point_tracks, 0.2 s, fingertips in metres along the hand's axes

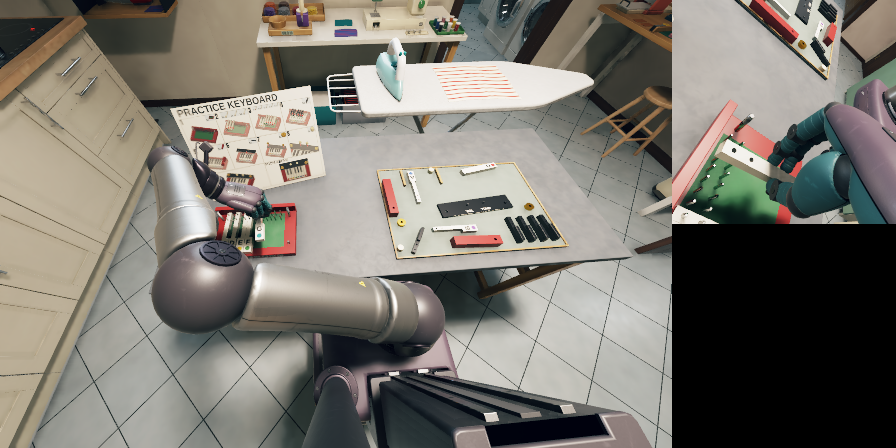R -224 -33 650, 4 52 85, 100 -6 -1, 10, tips 14 32 125, 24 56 126, 7 58 126, -10 41 60, -21 40 54. Base. Head -4 60. Camera 665, 0 -50 -87
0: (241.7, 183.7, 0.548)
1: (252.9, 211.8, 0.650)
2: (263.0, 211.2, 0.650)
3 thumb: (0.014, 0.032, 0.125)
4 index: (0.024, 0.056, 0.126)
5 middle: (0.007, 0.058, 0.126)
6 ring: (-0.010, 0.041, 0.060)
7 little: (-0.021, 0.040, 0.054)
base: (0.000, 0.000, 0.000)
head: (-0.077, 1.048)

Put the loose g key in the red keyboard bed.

0: (241.8, 183.6, 0.548)
1: (254.6, 211.7, 0.650)
2: (261.5, 211.3, 0.650)
3 thumb: (0.015, 0.035, 0.124)
4 index: (0.023, 0.054, 0.125)
5 middle: (0.007, 0.056, 0.125)
6 ring: (-0.010, 0.041, 0.062)
7 little: (-0.021, 0.040, 0.055)
base: (0.000, 0.020, 0.000)
